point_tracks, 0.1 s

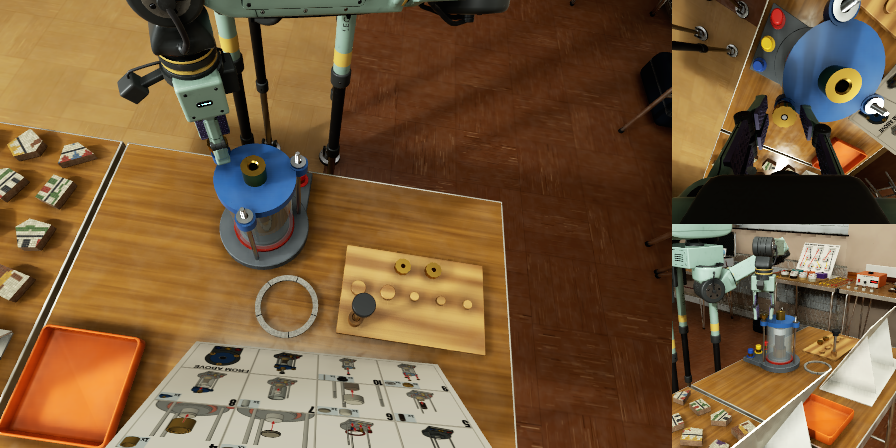R -177 -124 565, -8 42 90, 36 86 -37, 41. Base. Camera 1457, 8 -42 -90
0: (195.7, 77.2, 0.457)
1: (211.3, 123.7, 0.577)
2: (221.3, 155.7, 0.554)
base: (0.000, 0.000, 0.000)

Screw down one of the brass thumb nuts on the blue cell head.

0: (196.3, 76.9, 0.457)
1: (202.4, 127.7, 0.572)
2: (230.3, 151.4, 0.558)
